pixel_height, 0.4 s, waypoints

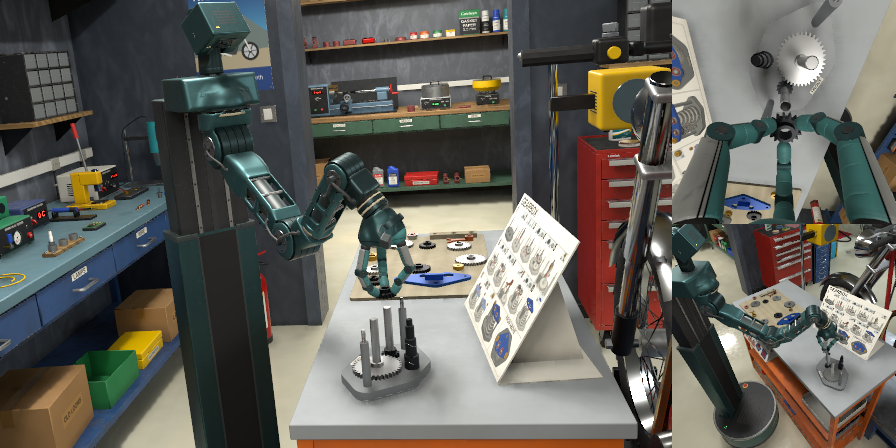R 59 474 1366, 0 100 0, -88 0 48, 29, tips 0 -19 150, 21 12 151, -21 12 152. Base. Camera 633, -2 24 97, 100 9 0

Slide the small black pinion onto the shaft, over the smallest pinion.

R386296147500500500484t500517491i476486485m527484483 B500500500
